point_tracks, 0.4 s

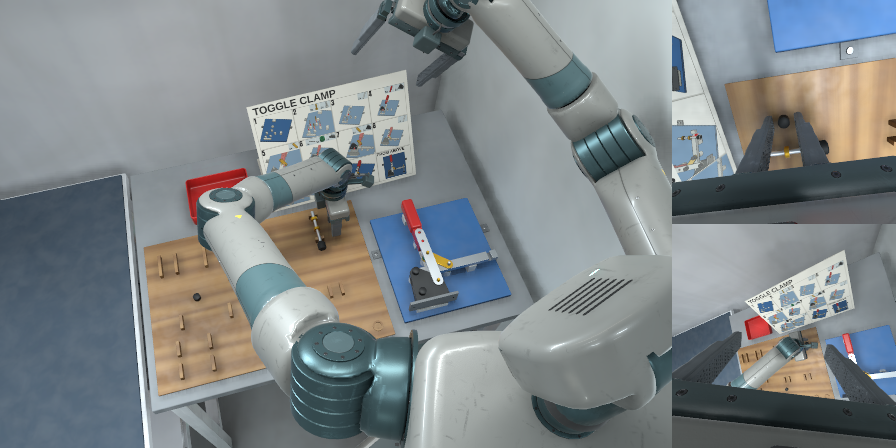R 100 -298 1026, -38 19 90, 89 34 31, 128. L -4 4 1477, 1 51 86, 26 83 -49, 32. Camera 1292, -1 -51 -86
0: (423.7, 28.4, 0.918)
1: (354.2, 43.9, 1.004)
2: (423.0, 78.4, 1.049)
10: (332.6, 200.0, 1.373)
11: (335.9, 232.6, 1.464)
12: (330.9, 216.3, 1.490)

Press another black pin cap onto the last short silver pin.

0: (423.8, 28.4, 0.918)
1: (354.3, 43.9, 1.004)
2: (423.1, 78.5, 1.049)
10: (332.7, 199.6, 1.373)
11: (334.4, 227.2, 1.471)
12: (332.5, 221.0, 1.481)
